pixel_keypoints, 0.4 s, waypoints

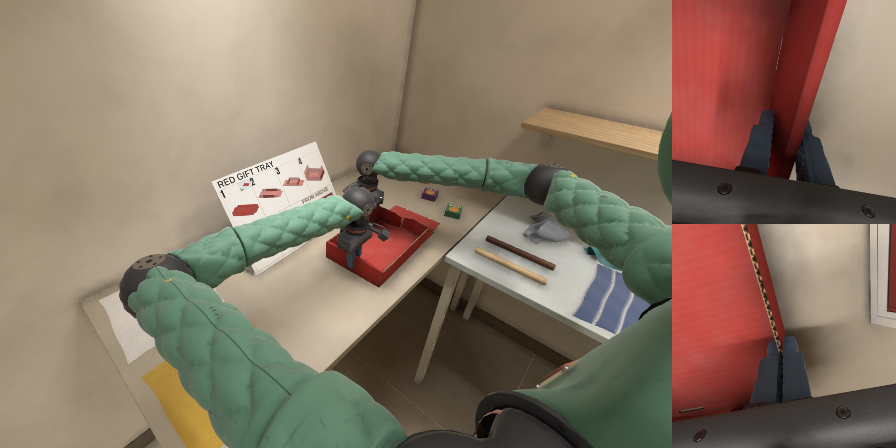R 99 -21 1159, -4 82 57, -77 -39 51, 2. L 54 113 991, -2 81 59, -64 44 -63, 20. Base. Camera 701, 3 -82 -58

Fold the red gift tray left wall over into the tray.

R530447500527492503525490498 L519506499514557500519550494 B500500500
